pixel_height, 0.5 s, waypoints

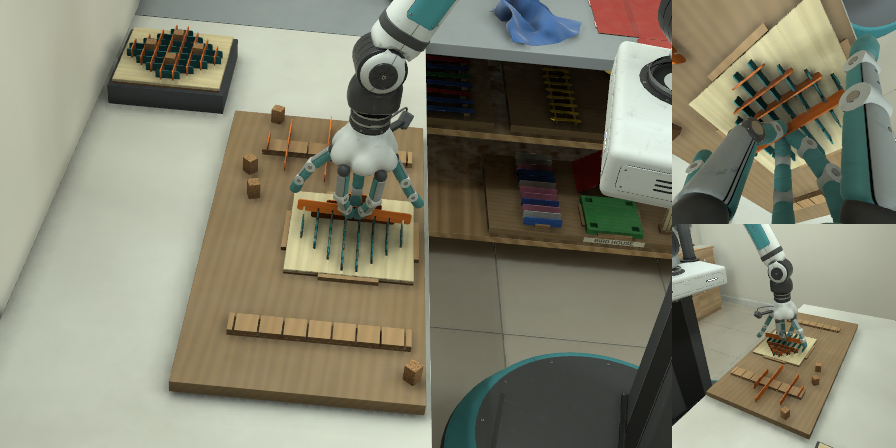R 103 989 1275, -5 100 -2, -6 -2 -100, 1, tips 0 -8 146, 97 -32 142, 6 7 147, -7 7 147, -94 -30 142. Camera 1068, 5 63 78, 100 -7 0

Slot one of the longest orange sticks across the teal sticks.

R354208074500500500499t500504498i505499496m494494495r505496496l500500500
